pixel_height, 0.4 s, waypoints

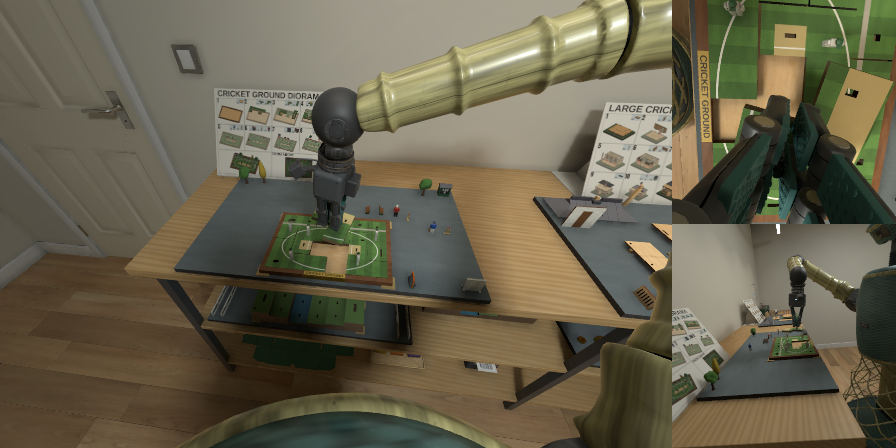R -13 373 433, -8 99 11, 35 -7 93, 6. Base. Head -7 42. Camera 511, 0 67 74, 100 0 0

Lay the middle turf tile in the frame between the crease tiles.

R329242097503474498494 B500500500 E500500
